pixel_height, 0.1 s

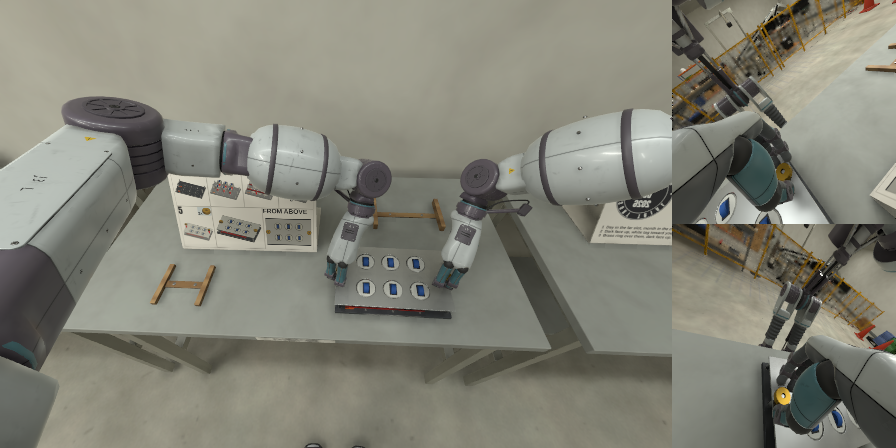R 289 591 327, -1 100 1, -52 0 -85, 30, tips 21 33 153, 34 84 154, 8 83 154. L 13 591 344, -2 100 1, 30 -1 95, 29, tips 19 -33 152, 34 -82 154, 8 -83 154. Base. Head 3 50. Camera 661, 0 77 64, 100 0 0

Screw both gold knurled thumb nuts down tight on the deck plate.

R445273070500442498501t500499500i500500500m500501500 L340267071499441498502t501501501i500500500m500499500 B500500500
